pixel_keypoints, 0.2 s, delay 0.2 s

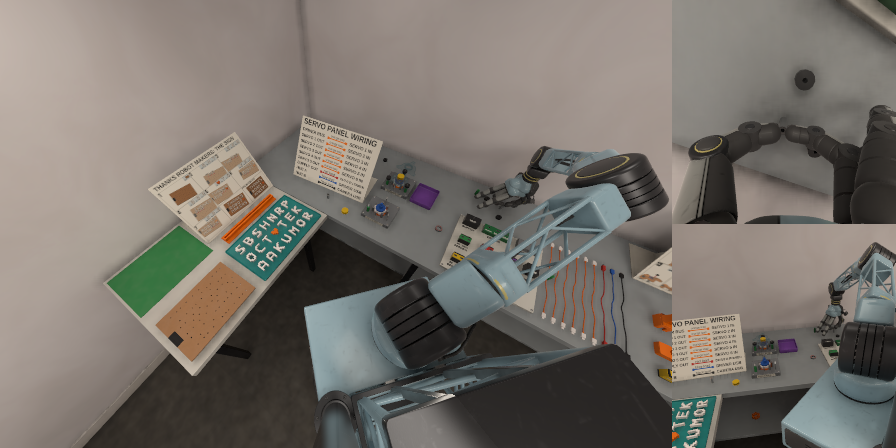R 805 -91 1078, 1 55 83, -99 -14 10, 4, tips 0 -16 158, 30 114 166, 0 11 160, -30 118 163. Base. Camera 872, 0 -56 -83

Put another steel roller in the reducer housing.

R673439472658466475655466474t500506496i500492505m500490495r500486509 B500500500
